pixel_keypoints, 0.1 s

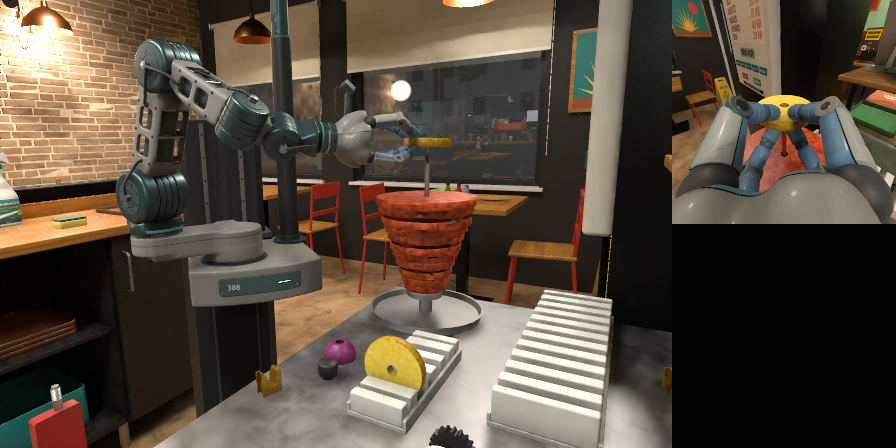R 146 -165 900, 95 -1 30, 18 82 -55, 20, tips 0 -20 156, 20 0 156, 0 19 157, -19 0 157. Base. Camera 382, -3 -98 -19

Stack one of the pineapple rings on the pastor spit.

R515379503569375499573388508t500528482i459500468m500458467r542500466 B500500500
